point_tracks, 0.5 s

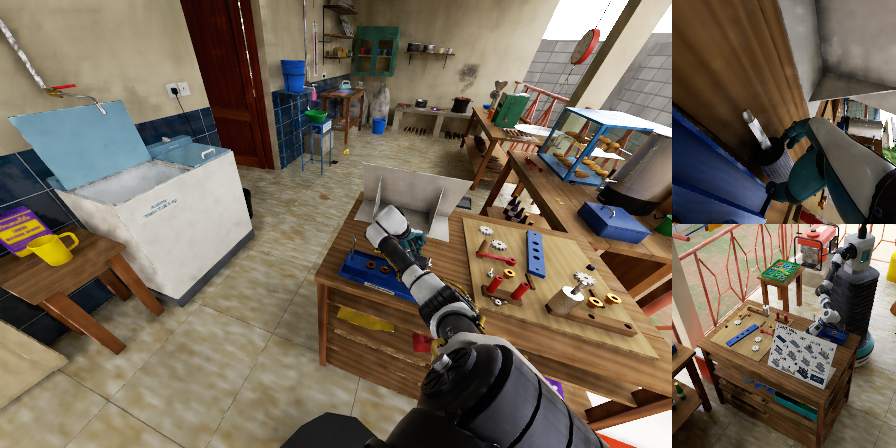R 291 123 824, 44 88 16, 43 -36 82, 60, tips 15 10 124, 24 84 125, 6 84 125, -10 40 66, -22 39 60. Base. Head -40 36. Camera 1432, 3 -79 -62
0: (401.3, 227.7, 0.804)
1: (412.5, 261.9, 0.791)
2: (415.6, 251.3, 0.856)
3: (0.015, 0.010, 0.124)
4: (0.024, 0.084, 0.125)
5: (0.006, 0.084, 0.125)
6: (-0.010, 0.040, 0.066)
7: (-0.022, 0.039, 0.060)
base: (0.000, 0.000, 0.000)
head: (-0.700, 0.620)

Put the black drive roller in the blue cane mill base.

0: (400.9, 229.4, 0.808)
1: (412.2, 262.8, 0.798)
2: (414.9, 253.5, 0.856)
3: (0.015, 0.015, 0.124)
4: (0.024, 0.078, 0.125)
5: (0.006, 0.079, 0.125)
6: (-0.010, 0.040, 0.065)
7: (-0.021, 0.039, 0.059)
